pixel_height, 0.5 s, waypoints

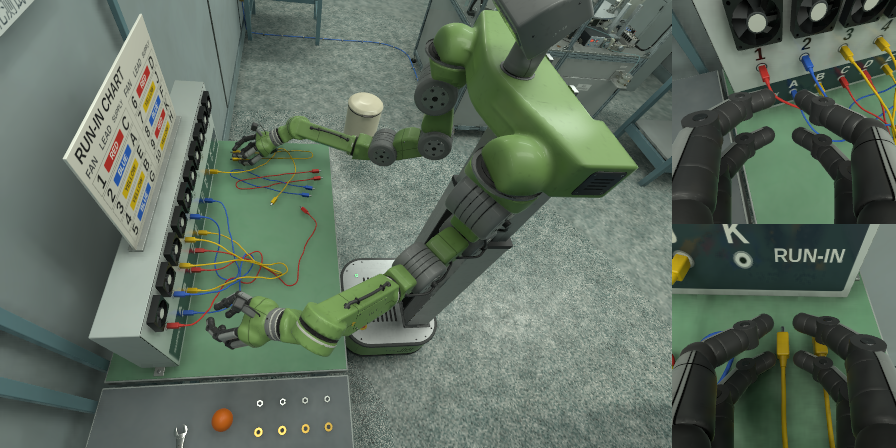R -259 913 904, -86 50 -11, -13 0 99, 15, tips 18 -15 147, 18 15 146, -18 16 147, -18 -15 147. L -163 723 233, -79 56 23, 28 0 96, 15, tips 18 16 147, 18 -15 146, -18 -16 146, -18 16 146. Base. Camera 941, 9 82 56, 99 -11 0

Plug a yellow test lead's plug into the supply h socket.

R238154026500500500490t500505500i500495500m500495500r500505500 L221317218500500500499t500500500m500500500r500500500 B500500500
